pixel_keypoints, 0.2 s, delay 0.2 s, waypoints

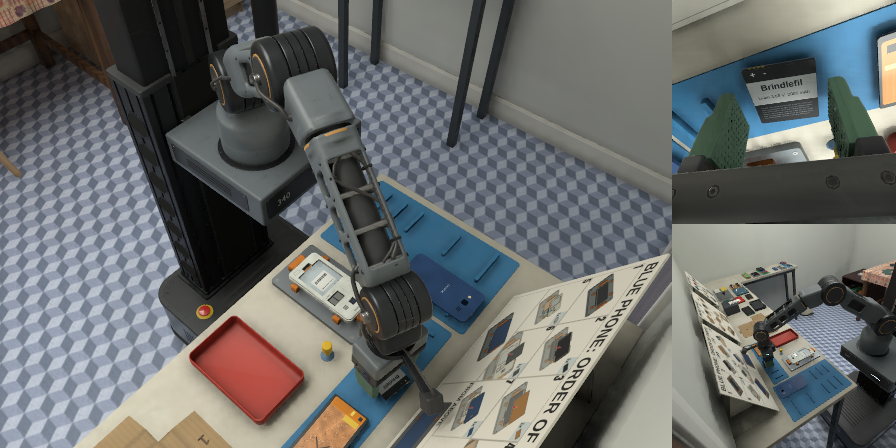R 75 217 879, 1 62 78, -77 50 -39, 64. Camera 851, -1 -63 -78

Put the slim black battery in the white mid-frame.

R555660501570694501529744501
